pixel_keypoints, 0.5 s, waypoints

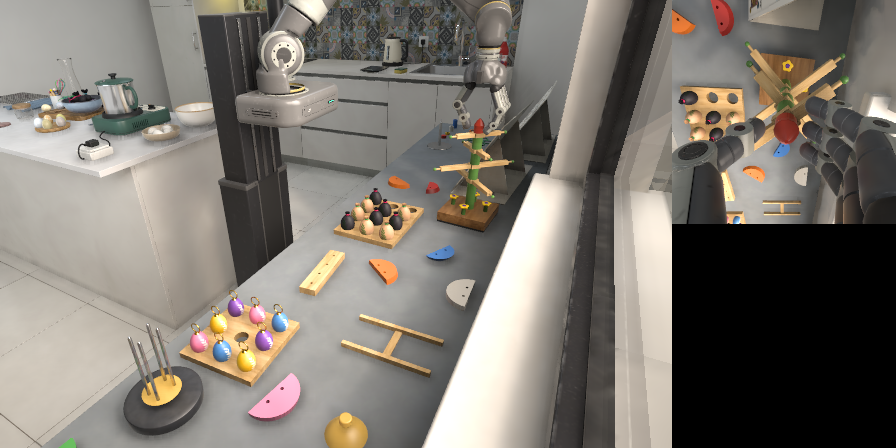R 413 -292 1226, 3 88 48, 86 22 -46, 42, tips 0 -34 176, 30 32 178, 0 32 178, -30 31 178. Base. Camera 1451, -3 -88 -48

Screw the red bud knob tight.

R646284500632347498651350502t500502500i500498500m500497499r500498500 B500500500
